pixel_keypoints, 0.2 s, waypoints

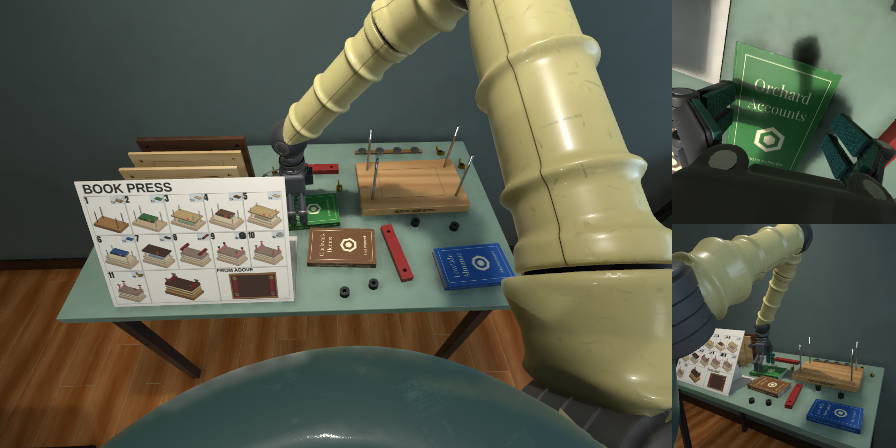R -109 -52 923, -1 62 78, -11 -78 62, 112. Head -14 52. Camera 722, 0 -62 -78

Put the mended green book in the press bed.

R458429497463503494461449500
